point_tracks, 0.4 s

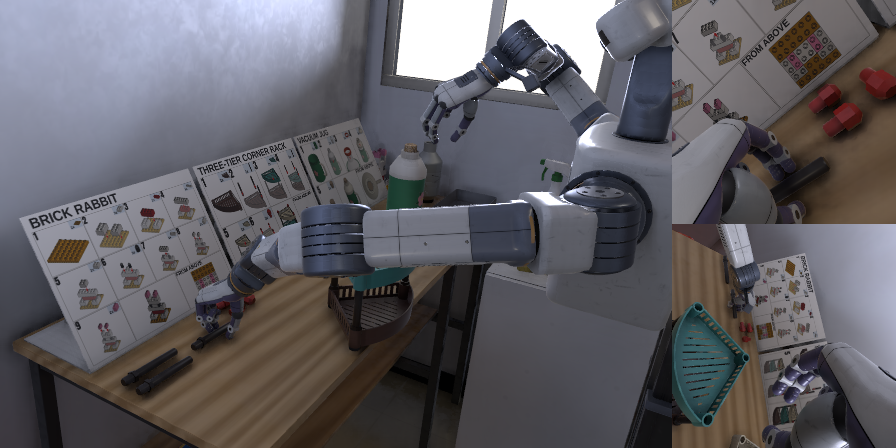R 221 -180 1183, -16 75 64, -96 2 -27, 30, tips 15 24 124, 24 69 125, 7 69 125, -10 41 66, -21 39 60. L -234 214 1186, -11 93 35, 86 27 -43, 28, tips 15 -25 124, 23 -68 125, 7 -68 125, -10 -40 66, -21 -39 59. Camera 659, 6 -93 -36
0: (461.3, 81.3, 1.105)
1: (454.7, 135.0, 1.189)
2: (432.3, 134.5, 1.176)
3: (0.015, 0.024, 0.124)
4: (0.024, 0.069, 0.125)
5: (0.007, 0.069, 0.125)
6: (-0.010, 0.041, 0.066)
7: (-0.021, 0.039, 0.060)
10: (222.7, 275.1, 1.144)
11: (229.3, 332.0, 1.176)
12: (211.2, 323.9, 1.197)
13: (0.015, -0.025, 0.124)
14: (0.023, -0.068, 0.125)
15: (0.007, -0.068, 0.125)
16: (-0.010, -0.040, 0.066)
17: (-0.021, -0.039, 0.059)

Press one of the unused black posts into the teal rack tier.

0: (460.8, 81.5, 1.106)
1: (454.4, 135.1, 1.189)
2: (431.9, 134.7, 1.176)
4: (0.025, 0.069, 0.125)
6: (-0.010, 0.041, 0.065)
10: (222.6, 276.3, 1.145)
11: (227.5, 332.3, 1.178)
12: (212.9, 325.8, 1.195)
13: (0.015, -0.030, 0.124)
14: (0.023, -0.065, 0.125)
15: (0.007, -0.063, 0.125)
